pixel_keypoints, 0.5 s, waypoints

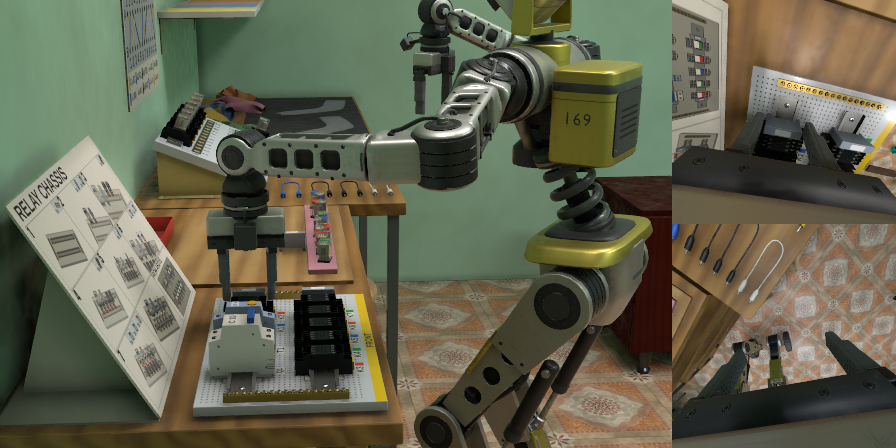R 220 -268 2023, 1 96 28, 56 -24 79, 110. L -129 99 1330, 1 96 28, 100 -3 5, 55. Base. Camera 515, -1 -96 -28

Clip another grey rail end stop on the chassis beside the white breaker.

R596242500 L408450511436565511387567511 B500500500
